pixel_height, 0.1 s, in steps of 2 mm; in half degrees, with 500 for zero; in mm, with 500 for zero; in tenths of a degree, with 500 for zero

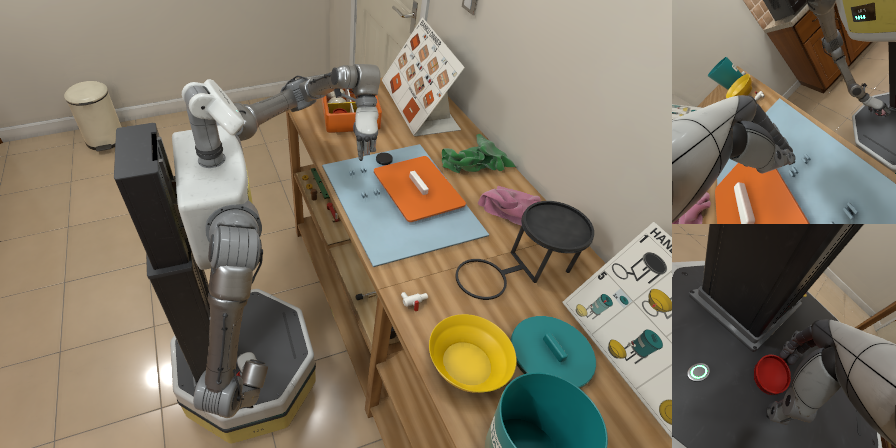R -317 1643 808, 0 100 0, -44 0 90, 69, tips 12 9 134, 26 93 135, 7 93 136, -11 43 71. L 84 925 1190, 1 100 -4, -5 4 100, 0, tips 18 -45 135, 19 -56 136, 7 -47 73, -11 -45 65. Base. Camera 1919, 0 72 69, 100 0 0

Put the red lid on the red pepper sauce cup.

R248376138500494500499t500500500i500499500m500500500r500500500 L361154497500500500500t501493498i501507498m500500500r500500500 B500500500
